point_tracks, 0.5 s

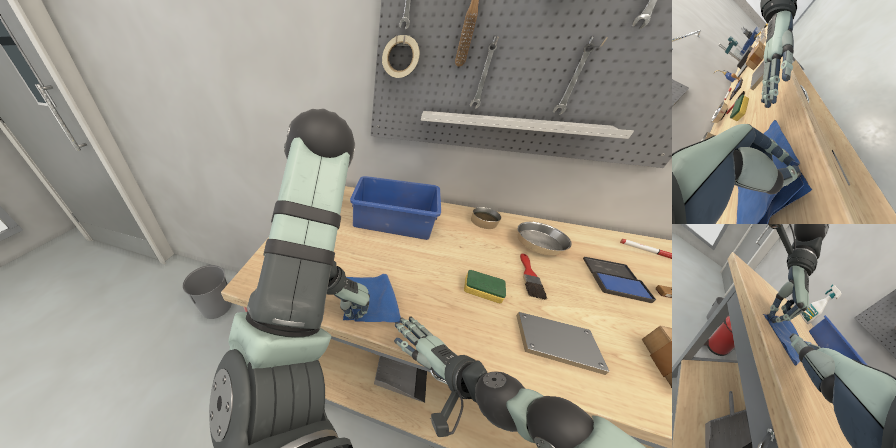R 173 300 552, -12 66 74, -33 -73 60, 25, tips 46 87 63, 23 121 81, 4 128 86, -15 123 80. L 45 225 635, 0 79 61, -100 1 -2, 0, tips 13 -33 104, 14 -46 104, 5 -37 55, -8 -34 49. Camera 584, 0 -80 -60
0: (439.5, 345.4, 0.464)
1: (421.4, 374.1, 0.539)
2: (410.5, 352.0, 0.566)
3: (0.046, 0.087, 0.063)
4: (0.023, 0.121, 0.081)
5: (0.004, 0.128, 0.086)
6: (-0.015, 0.123, 0.080)
10: (355.8, 282.8, 0.562)
11: (349.2, 314.5, 0.635)
12: (357.3, 314.3, 0.635)
13: (0.013, -0.033, 0.104)
14: (0.014, -0.046, 0.104)
15: (0.005, -0.037, 0.055)
16: (-0.008, -0.034, 0.049)

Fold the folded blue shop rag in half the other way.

0: (439.5, 345.3, 0.464)
1: (421.4, 374.0, 0.539)
2: (410.5, 352.0, 0.566)
3: (0.047, 0.087, 0.062)
4: (0.023, 0.121, 0.082)
5: (0.003, 0.128, 0.087)
6: (-0.015, 0.123, 0.081)
10: (355.9, 282.5, 0.561)
11: (349.3, 314.2, 0.634)
12: (357.4, 314.1, 0.635)
13: (0.013, -0.039, 0.101)
14: (0.015, -0.041, 0.102)
15: (0.005, -0.038, 0.053)
16: (-0.008, -0.036, 0.047)
